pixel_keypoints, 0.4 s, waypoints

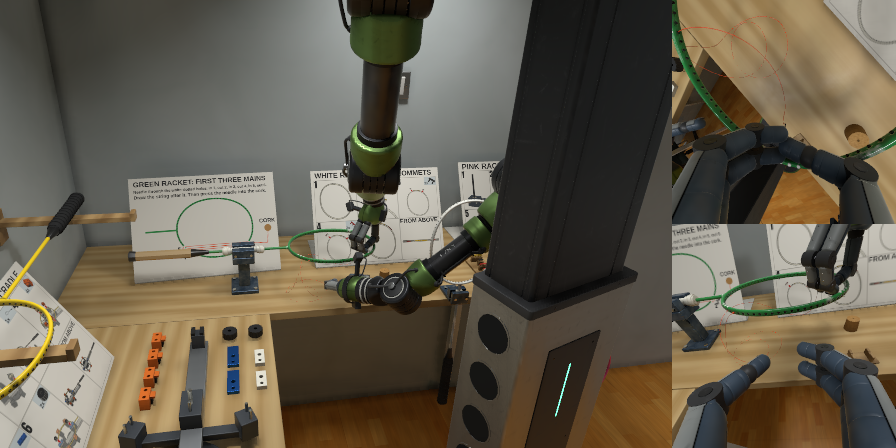R 21 148 1304, -23 -2 97, 97 -2 23, 29, tips 0 -24 145, 12 22 146, -12 22 146. L 72 80 1419, -25 96 15, 58 2 81, 0, tips 0 4 129, 12 -5 131, -12 -5 131. Base. Camera 1561, 3 -91 -42

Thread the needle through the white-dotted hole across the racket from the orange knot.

R519595500t500500500i500500500m500500500 L536479500528541502522541497t500508501i500495500m500494500 B500500500
